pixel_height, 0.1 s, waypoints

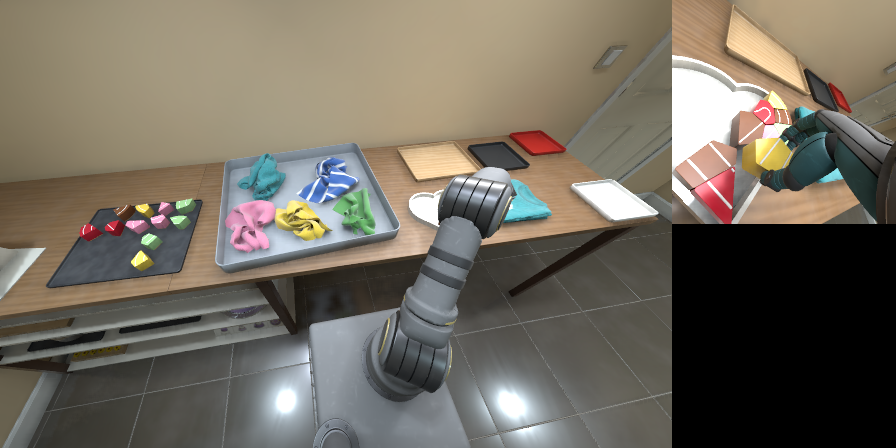R 466 598 529, 1 100 0, 47 0 88, 38, tips 13 13 105, 18 64 105, 3 63 105. Base. Head -10 52. Camera 678, 0 79 62, 100 0 0

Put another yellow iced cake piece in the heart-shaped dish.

R466211075500500500485t500506499i500498500m500498500 B500500500
